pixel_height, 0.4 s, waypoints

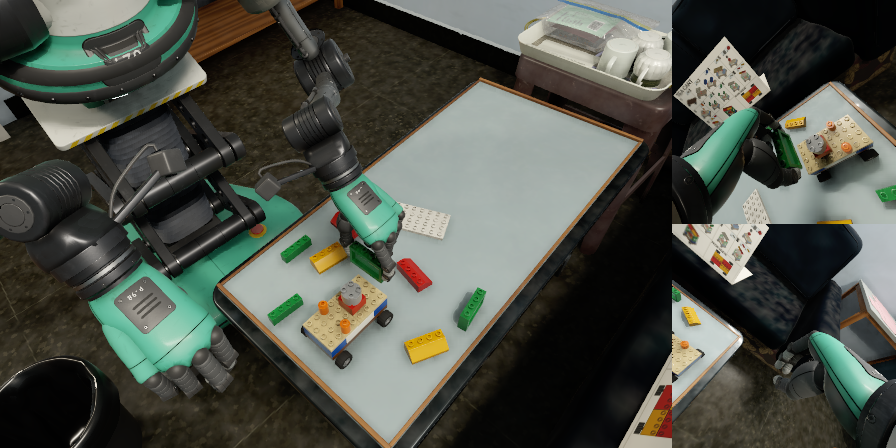R -168 439 200, 0 100 0, 77 0 -64, 9, tips 15 35 124, 23 59 126, 6 59 125, -10 40 66, -21 39 60. L 3 559 404, 0 100 0, -71 0 70, 39, tips 15 -10 124, 15 -82 125, 6 -45 63, -10 -42 56, -22 -42 51. Camera 699, -6 76 65, 100 8 0

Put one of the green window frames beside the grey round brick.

R208361260500500500501t500500500i500500500m500500500r500500499l499500500 L367262137500500500484t501478497i502522497m500500500r500500500l500500500
